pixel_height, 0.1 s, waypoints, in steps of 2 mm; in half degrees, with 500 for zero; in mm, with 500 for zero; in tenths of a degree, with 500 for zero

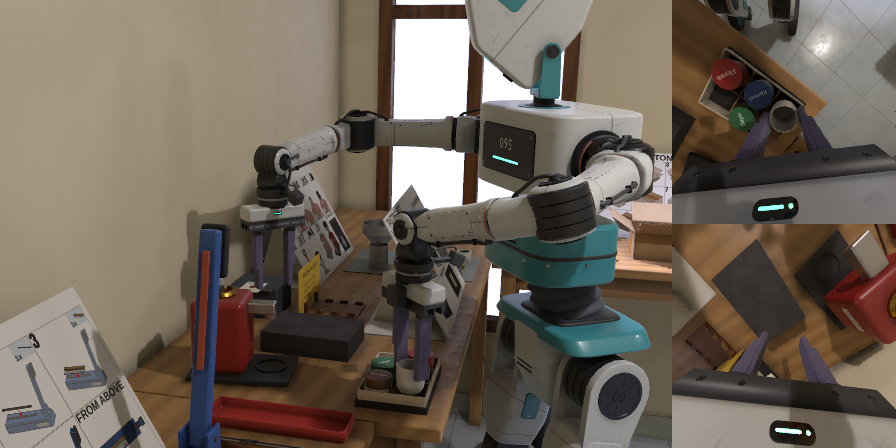R -130 518 1643, 0 100 0, -86 0 -50, 58. L 136 585 1343, 0 100 0, 50 0 -87, 51. Base. Camera 1457, 0 23 97, 100 -1 0

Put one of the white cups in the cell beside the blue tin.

R273280469500500500499 L409378425500500500492 B500500500
